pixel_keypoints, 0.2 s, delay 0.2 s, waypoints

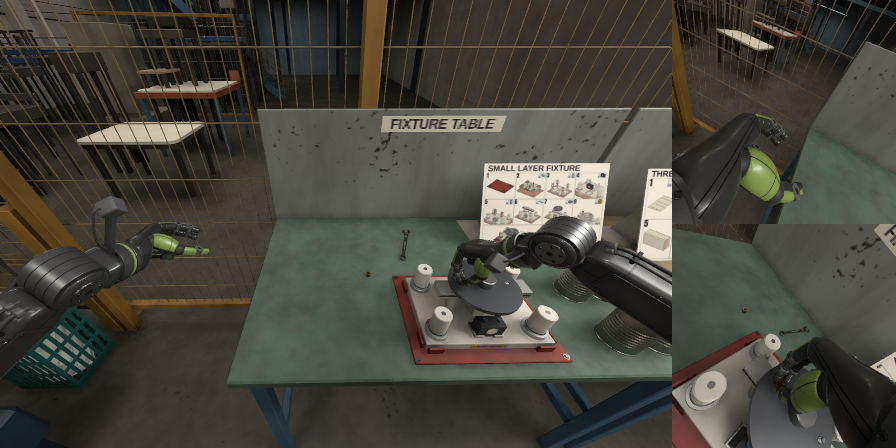R 300 131 569, 1 80 60, -37 -55 75, 1, tips 11 40 122, 24 53 124, 6 59 126, -10 40 60, -21 40 54. L -304 39 536, 61 14 78, 67 44 -60, 63, tips 15 -8 124, 24 -86 126, 6 -86 125, -10 -40 66, -21 -39 59. Base. Camera 583, 0 -80 -59

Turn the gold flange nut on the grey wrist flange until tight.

R643522504626584508625578499t506517494i498493498m499487494r500501498l500501498 L295516502370540497357511505t500500500i500500500m500501500r500500500l500500500 B500499500
